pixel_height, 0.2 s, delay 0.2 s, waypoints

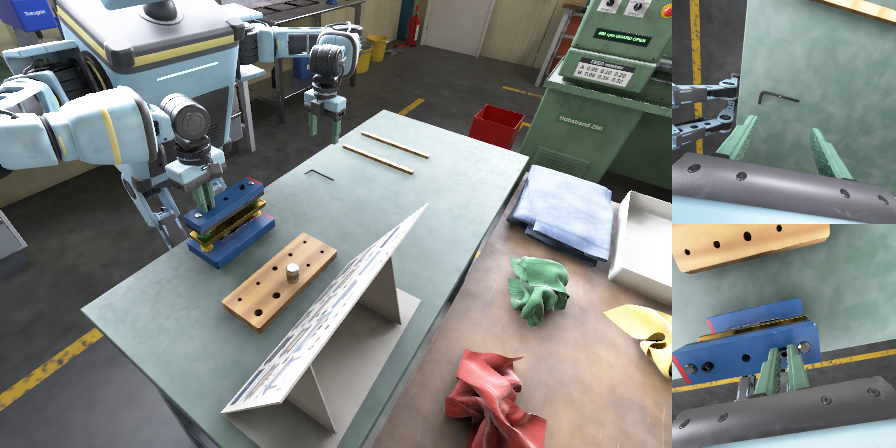R -269 516 627, 0 100 -1, -56 -1 -83, 11. L -12 508 958, 0 100 0, 81 0 -58, 70. Base. Camera 660, 3 67 74, 100 -4 0

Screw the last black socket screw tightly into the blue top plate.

R206204143500509500489 L323134152500499500500 B500500500
